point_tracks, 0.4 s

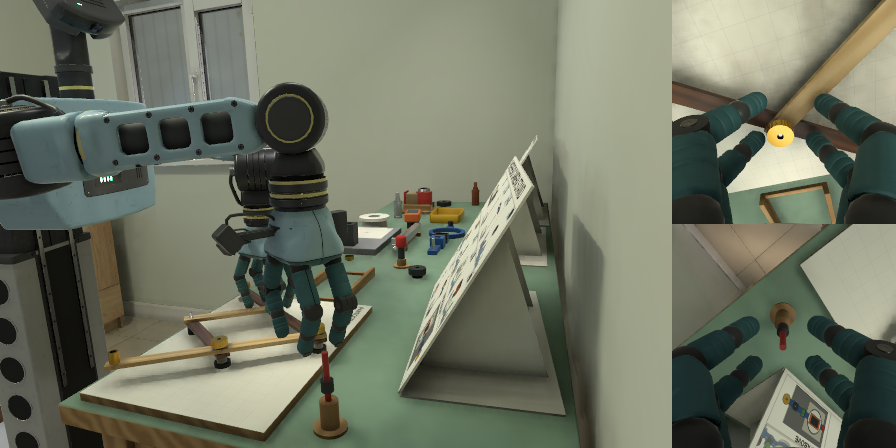R -30 113 519, 5 98 19, -54 -14 83, 35, tips 19 -26 131, 19 26 131, -19 26 131, -19 -27 131. L -114 129 819, 5 98 20, -78 -9 61, 35, tips 17 31 133, 19 -21 130, -19 -24 131, -19 27 132. Base. Camera 326, -5 -98 -20
0: (299.6, 218.4, 0.495)
1: (320.1, 336.7, 0.496)
2: (294.9, 320.2, 0.542)
3: (0.019, -0.026, 0.131)
4: (0.019, 0.026, 0.131)
5: (-0.019, 0.026, 0.131)
6: (-0.019, -0.027, 0.131)
10: (262.1, 230.1, 0.795)
11: (256.5, 296.2, 0.836)
12: (279.3, 302.3, 0.802)
13: (0.017, 0.031, 0.133)
14: (0.019, -0.021, 0.130)
15: (-0.019, -0.024, 0.131)
16: (-0.019, 0.027, 0.132)
base: (0.000, 0.000, 0.000)

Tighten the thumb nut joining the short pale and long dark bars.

0: (299.6, 218.8, 0.495)
1: (320.0, 337.2, 0.495)
2: (294.9, 320.7, 0.541)
10: (261.0, 228.4, 0.791)
11: (257.9, 295.8, 0.827)
12: (275.9, 300.2, 0.801)
13: (0.019, 0.016, 0.130)
14: (0.019, -0.025, 0.132)
15: (-0.019, -0.024, 0.130)
16: (-0.019, 0.025, 0.132)
